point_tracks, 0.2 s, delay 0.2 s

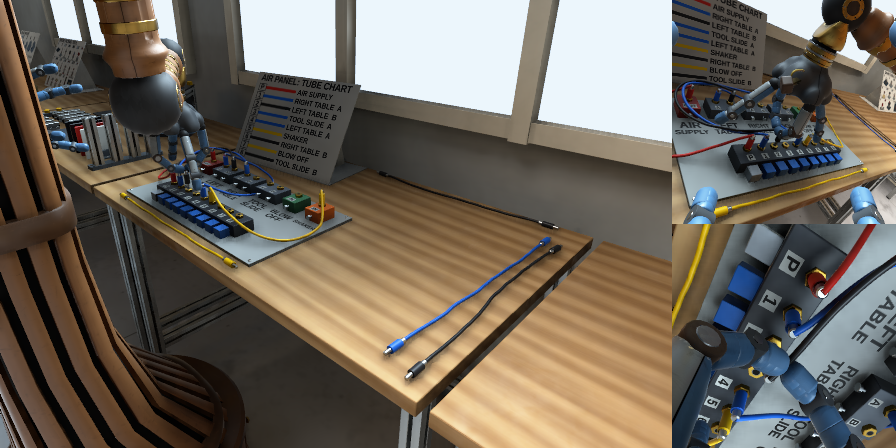R -394 -137 1230, 1 90 44, 86 -23 45, 0, tips 0 -8 164, 130 0 171, 0 10 164, -121 0 175. L -664 -279 1169, 98 -10 16, 4 -71 -70, 195, tips 0 110 179, 110 0 179, 0 -109 179, -109 0 179. Camera 505, 0 -90 -44
0: (176.2, 124.6, 1.178)
1: (179.5, 171.0, 1.226)
2: (187.3, 169.6, 1.235)
3: (0.000, -0.008, 0.164)
4: (0.130, 0.000, 0.171)
5: (0.000, 0.010, 0.164)
6: (-0.121, 0.000, 0.175)
10: (13.0, 113.1, 1.149)
11: (49.5, 69.1, 1.093)
12: (80.7, 145.9, 1.245)
13: (0.000, 0.110, 0.179)
14: (0.110, 0.000, 0.179)
15: (0.000, -0.109, 0.179)
16: (-0.109, 0.000, 0.179)

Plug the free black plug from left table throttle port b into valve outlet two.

0: (176.2, 124.5, 1.178)
1: (179.5, 171.0, 1.226)
2: (187.3, 169.6, 1.235)
3: (0.000, -0.003, 0.160)
4: (0.132, 0.000, 0.169)
5: (0.000, 0.002, 0.159)
6: (-0.121, 0.000, 0.174)
10: (13.0, 113.1, 1.149)
11: (49.6, 69.0, 1.093)
12: (80.7, 145.9, 1.245)
15: (0.000, -0.110, 0.179)
16: (-0.110, 0.000, 0.179)
